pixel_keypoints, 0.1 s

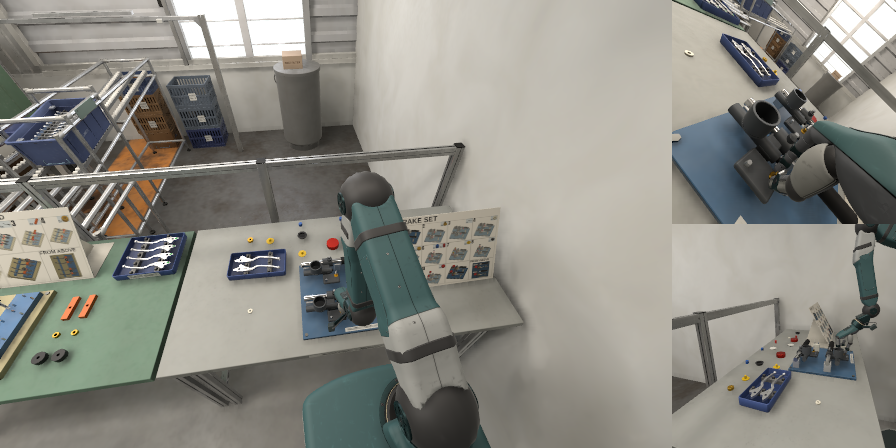R 21 298 926, 0 69 73, -30 -70 65, 0, tips 15 36 124, 17 56 126, 7 44 68. Base. Head -11 47. Camera 954, 0 -68 -73

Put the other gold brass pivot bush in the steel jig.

R506601503506630503504622503t501507498i500495498m500500500 B500500500
